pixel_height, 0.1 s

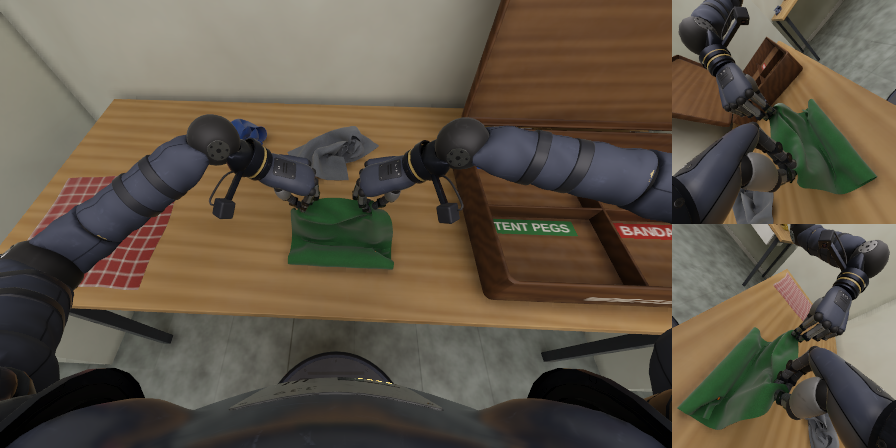R 78 472 343, -1 98 20, -100 -2 4, 0, tips 15 41 123, 23 55 125, 6 54 125, -10 43 56, -22 41 51. L -72 472 346, 3 98 20, -100 3 2, 0, tips 15 -37 126, 24 -47 125, 8 -50 127, -10 -43 56, -22 -42 51. Base. Head 0 58. Camera 621, 0 85 53, 100 0 0

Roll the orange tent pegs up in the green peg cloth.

R372212150501500500500t501505498i499497499m500498499r500500500l500500500 L301210151501500500500t502485495i498505498m498508496r500500500l500500500 B500500500 E500500
